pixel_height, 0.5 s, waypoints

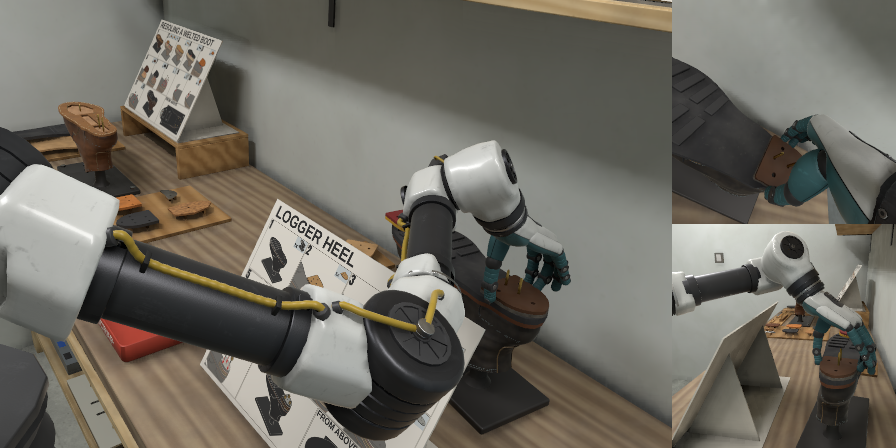R 273 457 750, 1 100 1, 87 -2 49, 66, tips 14 6 125, 21 87 126, 4 87 125, -12 107 122, -28 104 102. Base. Camera 658, 2 44 90, 100 -4 0

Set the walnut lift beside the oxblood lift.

R513279211500500500485t499511500i500495500m500495499r500500500l500500500 B500500500
